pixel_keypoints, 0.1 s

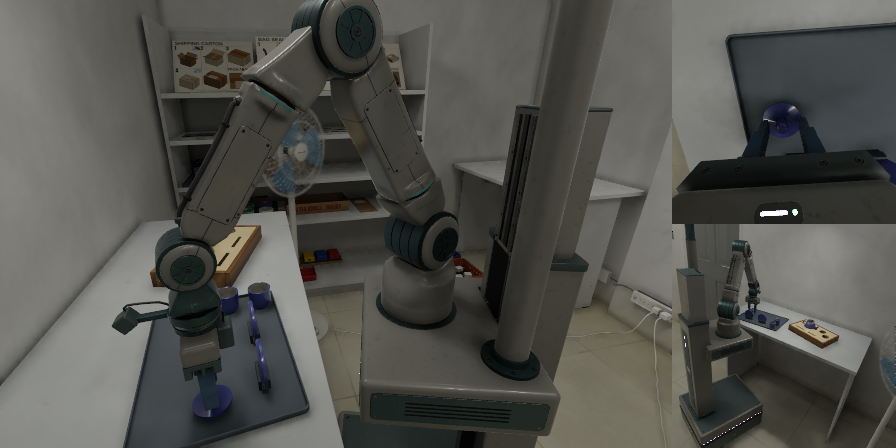R -194 254 532, 1 93 36, -36 -33 87, 42. Base. Camera 1244, -1 -93 -36

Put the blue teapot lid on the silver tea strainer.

R363648500375750533374735468 B500500500
